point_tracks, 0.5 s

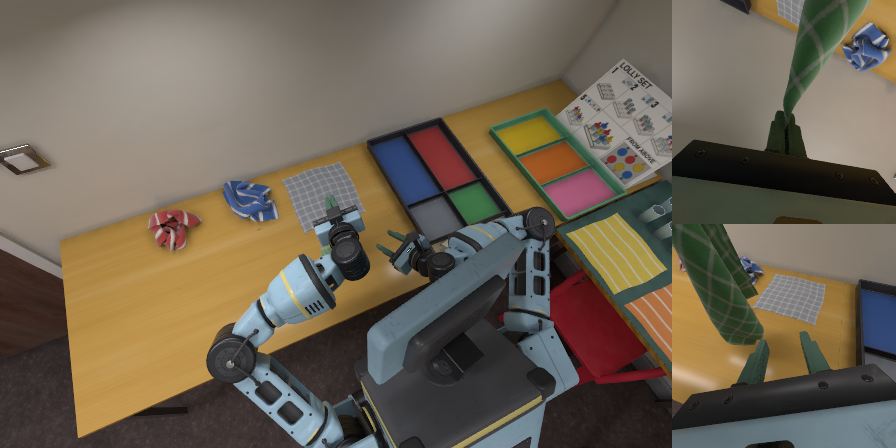R 150 50 1038, -57 -33 75, 65 -74 17, 44. L -14 -58 892, -22 -64 73, -93 37 4, 2. Base. Camera 1943, 4 -46 -89
0: (415.0, 255.5, 0.948)
1: (378.4, 247.7, 1.033)
2: (391.7, 231.7, 1.044)
10: (340.4, 231.2, 0.804)
11: (325.6, 202.0, 0.893)
12: (333.5, 198.8, 0.892)
base: (0.000, 0.000, 0.000)

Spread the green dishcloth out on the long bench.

0: (410.4, 271.0, 0.976)
1: (372.8, 257.1, 1.045)
2: (387.5, 244.4, 1.066)
10: (344.8, 228.4, 0.796)
11: (328.8, 197.7, 0.880)
12: (336.4, 196.2, 0.883)
